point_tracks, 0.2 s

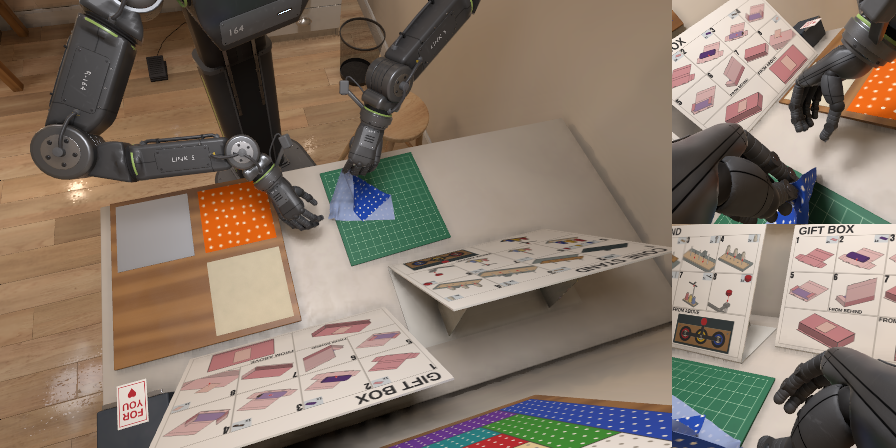R -45 -31 783, 60 20 77, 27 86 -44, 29, tips 13 19 104, 18 60 105, 4 60 105, -10 61 102, -23 62 92. L 29 -125 776, -23 36 90, 18 -90 40, 0, tips 14 -44 102, 20 -47 107, 4 -36 103, -10 -38 102, -23 -40 92. Base. Camera 1633, 6 -40 -91
0: (275.6, 194.9, 0.690)
1: (312.1, 200.1, 0.793)
2: (317.5, 218.4, 0.772)
3: (0.013, 0.019, 0.104)
4: (0.018, 0.060, 0.105)
5: (0.004, 0.060, 0.105)
6: (-0.010, 0.061, 0.102)
7: (-0.023, 0.062, 0.092)
10: (365.1, 134.9, 0.667)
11: (349.0, 162.9, 0.780)
12: (347.5, 170.4, 0.772)
13: (0.014, -0.044, 0.102)
14: (0.020, -0.047, 0.107)
15: (0.004, -0.036, 0.103)
16: (-0.010, -0.038, 0.102)
17: (-0.023, -0.040, 0.092)
base: (0.000, 0.000, 0.000)

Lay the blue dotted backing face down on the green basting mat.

0: (277.1, 189.7, 0.704)
1: (316.2, 196.4, 0.801)
2: (318.7, 215.3, 0.782)
4: (0.017, 0.060, 0.105)
6: (-0.010, 0.060, 0.102)
10: (365.2, 135.0, 0.668)
11: (349.0, 163.0, 0.780)
12: (347.5, 170.4, 0.772)
13: (0.020, -0.079, 0.072)
14: (0.014, -0.014, 0.089)
15: (0.005, -0.025, 0.096)
